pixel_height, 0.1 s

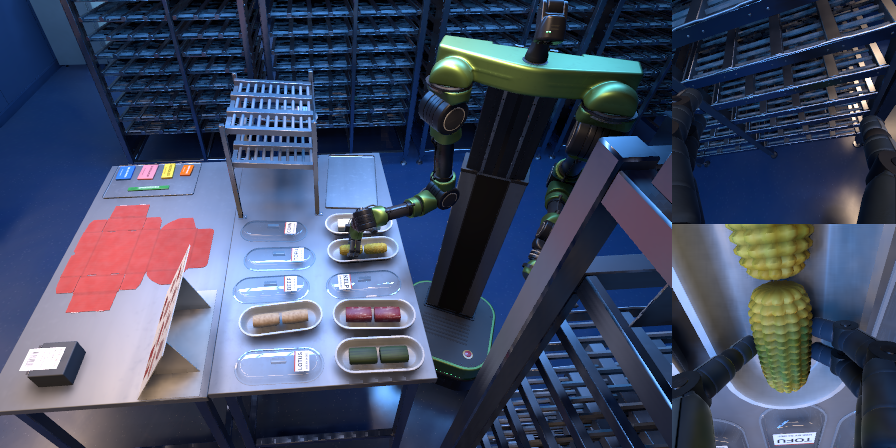R 66 1250 1151, -15 99 -4, 10 -2 -99, 40, tips 0 -29 145, 12 28 147, -12 28 147. L 670 1084 751, 16 51 -85, -94 35 3, 126, tips 0 75 145, 12 -74 147, -12 -74 147. Base. Camera 1289, 0 69 72, 100 0 0

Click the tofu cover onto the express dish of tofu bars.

R350248037500500500485t500507498i500493499m500492498 L547306204 B500500500
